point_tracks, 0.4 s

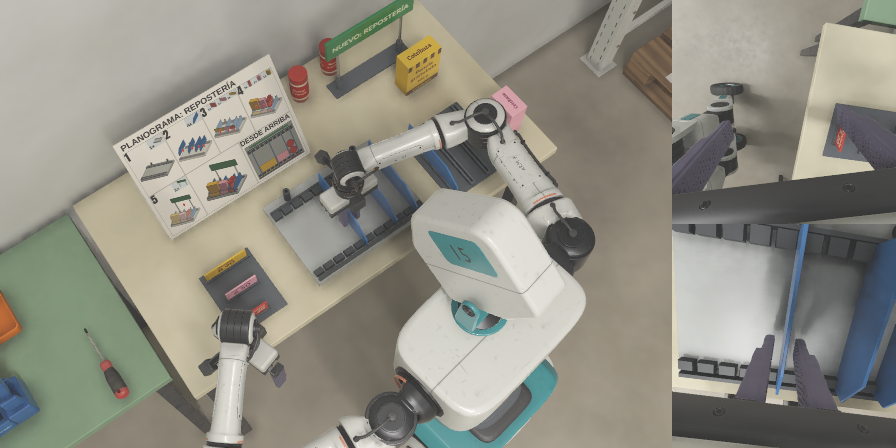R 32 -17 1938, 3 39 92, 82 -54 20, 24. L -170 285 1682, 3 39 92, -79 -55 26, 128. Base. Camera 1852, -3 -39 -92
0: (347.8, 194.6, 1.827)
1: (341.0, 220.7, 1.933)
2: (355.9, 210.8, 1.942)
10: (245.9, 345.5, 1.572)
11: (226.3, 339.2, 1.701)
12: (281.0, 381.4, 1.663)
base: (0.000, 0.000, 0.000)

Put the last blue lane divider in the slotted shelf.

0: (349.2, 183.0, 1.777)
1: (341.0, 211.1, 1.883)
2: (358.4, 199.6, 1.893)
10: (245.9, 345.5, 1.572)
11: (226.3, 339.2, 1.701)
12: (280.9, 381.4, 1.663)
